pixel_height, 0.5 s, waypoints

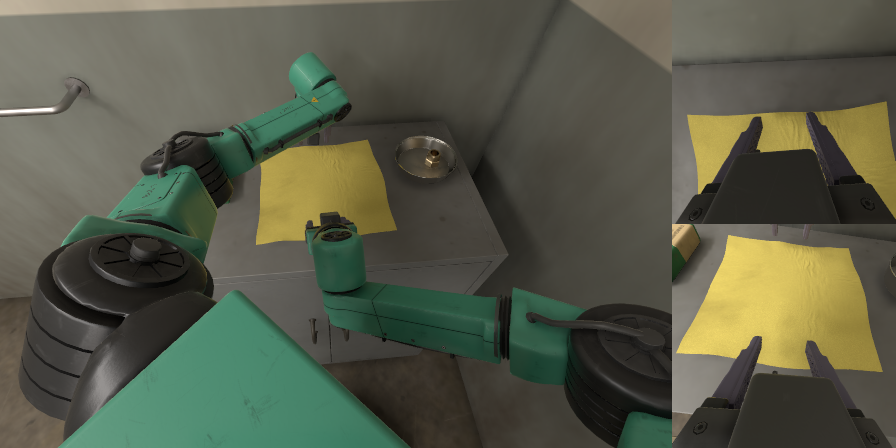R -19 508 367, -10 67 74, 99 0 14, 56. L -58 510 636, -6 92 39, 99 0 15, 56. Camera 547, 0 81 58, 100 0 0

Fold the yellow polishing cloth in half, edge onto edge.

R326230010500500500500 L313146011501500500500
